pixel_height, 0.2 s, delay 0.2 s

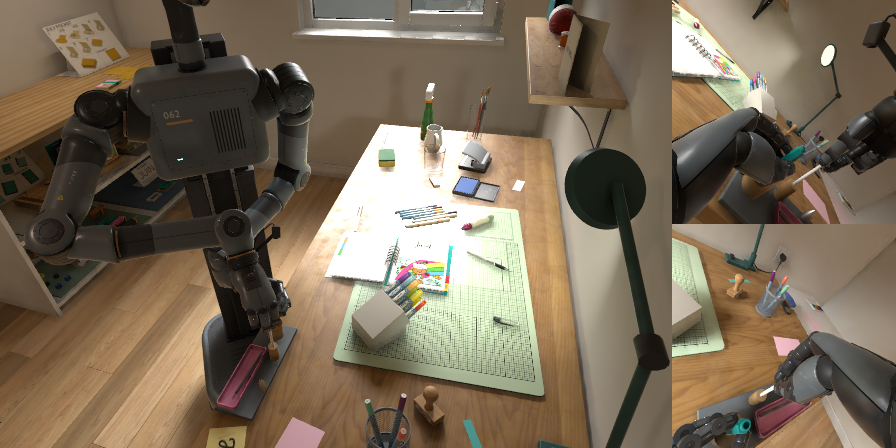R -182 733 650, 0 100 0, 41 0 -91, 0, tips 17 40 124, 24 54 124, 6 50 125, -13 40 64. L -190 778 722, 21 0 -98, -98 1 -21, 7, tips 17 -34 123, 25 -58 124, 6 -58 124, -14 -43 56. Base. Camera 863, -3 59 81, 100 5 0

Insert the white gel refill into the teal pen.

R266314151500500500500t500502499i500499499m500498499r500500500 L270310085500500500493t504475490i499510496m500517491r500500500 B500500500
